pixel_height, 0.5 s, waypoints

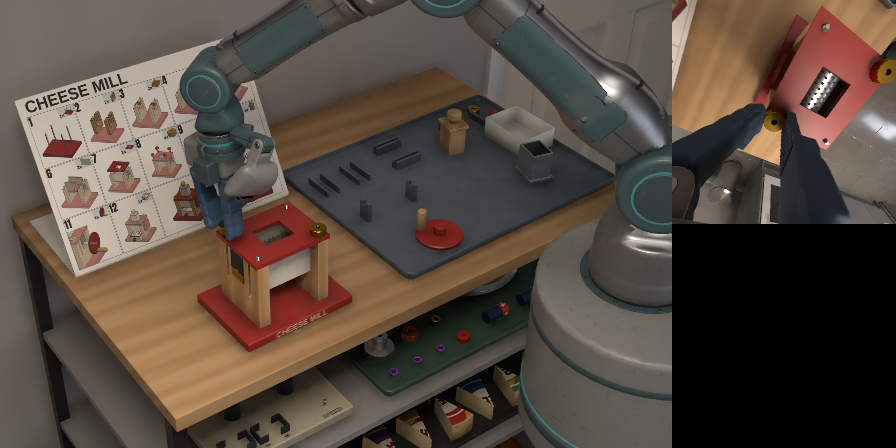R -150 1008 1369, 7 100 -5, 76 -9 -65, 25. Base. Camera 1165, 0 59 81, 100 -1 0

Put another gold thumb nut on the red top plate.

R228228155499546501475 B500500500
